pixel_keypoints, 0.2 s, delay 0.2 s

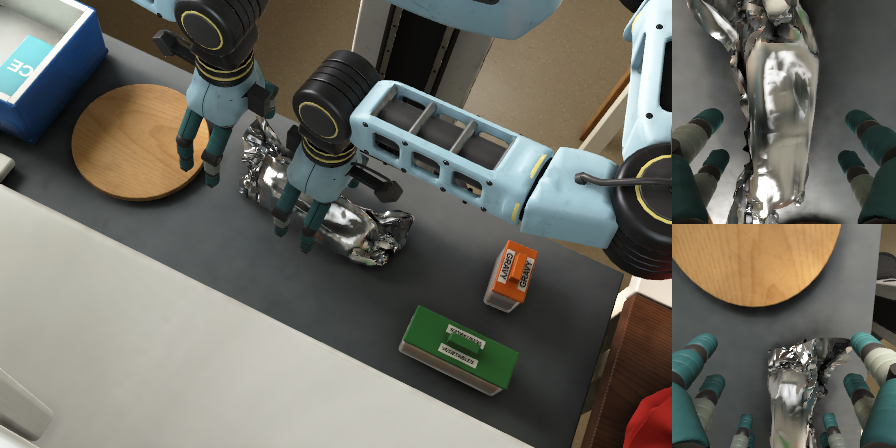R -129 -107 870, -10 43 90, 53 -74 42, 100, tips 19 -58 131, 19 58 131, -19 58 131, -19 -58 131. L -22 -26 888, -11 43 89, -53 74 -42, 91, tips 18 54 131, 19 -54 131, -19 -54 131, -19 54 131. Base. Camera 834, 11 -43 -90

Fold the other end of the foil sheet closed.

R386284505362425505417327503t500500500i500500500m500501500r500499500 L489408528455533524504432525t500500500i500500500m500500500r500500500 B500500500
